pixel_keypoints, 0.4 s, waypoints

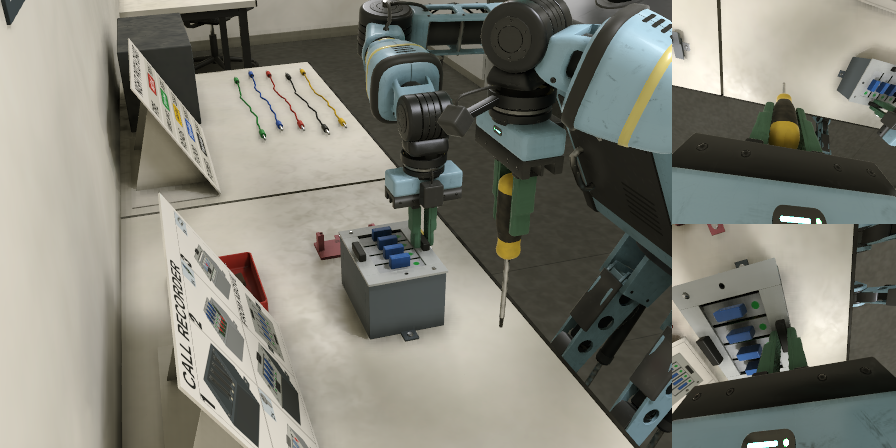R 139 23 1171, 4 88 48, 96 -16 21, 11. L 197 -9 817, 4 88 48, -26 -45 85, 29. Base. Camera 702, -4 -88 -48

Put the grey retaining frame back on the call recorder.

R585419500571523499597516501 L681337500669481485677493515 B500500500
